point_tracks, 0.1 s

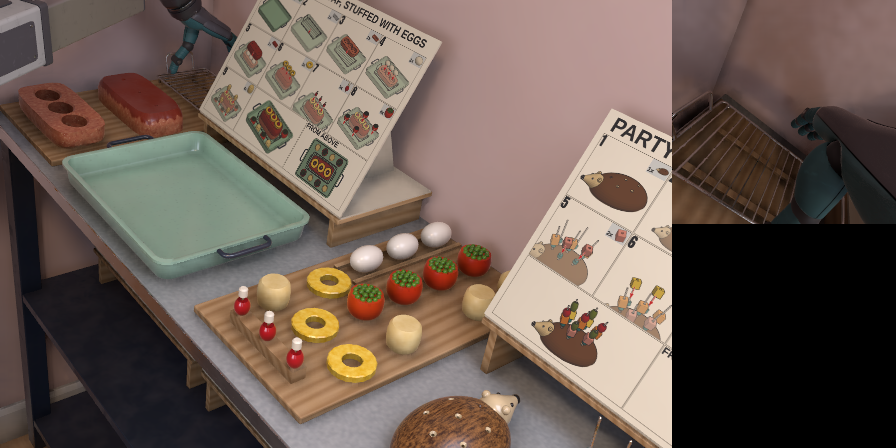R -260 -312 1707, -14 86 50, 79 -21 57, 93, tips 15 -23 115, 21 118 110, 4 119 114, -13 120 111, -29 114 88. Base. Camera 731, 12 -85 -52
0: (208.4, 6.7, 1.647)
1: (178.9, 68.9, 1.674)
2: (229.0, 63.1, 1.739)
3: (0.015, -0.023, 0.115)
4: (0.021, 0.118, 0.110)
5: (0.004, 0.119, 0.114)
6: (-0.013, 0.120, 0.111)
7: (-0.029, 0.114, 0.088)
base: (0.000, 0.000, 0.000)

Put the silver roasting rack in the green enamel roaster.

0: (210.2, 17.0, 1.665)
1: (181.2, 78.4, 1.693)
2: (230.7, 72.1, 1.758)
3: (0.015, -0.024, 0.115)
5: (0.004, 0.119, 0.115)
6: (-0.012, 0.119, 0.111)
7: (-0.029, 0.115, 0.089)
